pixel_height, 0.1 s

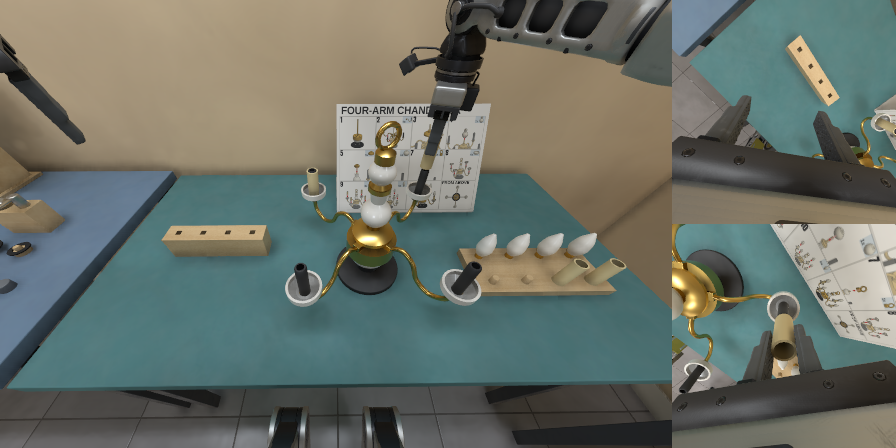R 201 224 447, 1 100 0, 39 -1 92, 25. L -354 121 244, -8 98 20, 77 -7 64, 76. Base. Head 0 46. Camera 477, 0 72 70, 100 0 0

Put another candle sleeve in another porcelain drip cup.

R431147248500500500475 L024143356 B500500500 E501499
